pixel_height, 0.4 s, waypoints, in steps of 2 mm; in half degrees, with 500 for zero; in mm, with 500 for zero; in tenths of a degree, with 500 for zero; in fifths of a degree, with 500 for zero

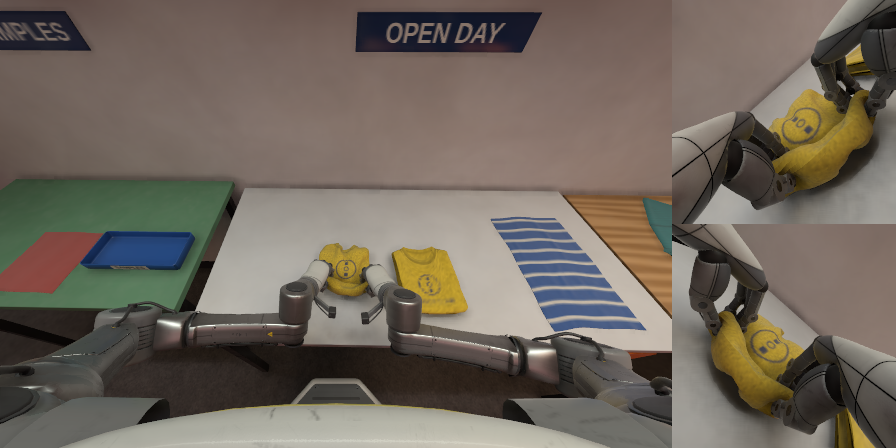R 102 709 326, -5 98 19, -26 -20 95, 3, tips 17 41 133, 25 60 135, 6 62 135, -11 56 132. L -35 709 342, 6 98 19, -29 20 -93, 4, tips 18 -45 132, 26 -65 136, 7 -65 136, -11 -59 131. Base. Head 0 50. Camera 1561, 0 77 64, 100 0 0

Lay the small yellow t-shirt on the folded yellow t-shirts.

R369276447495502499497t503525489i497483493m500492496r500499500 L323274448495496501496t502479491i497517494m499509497r500501500 B500500500
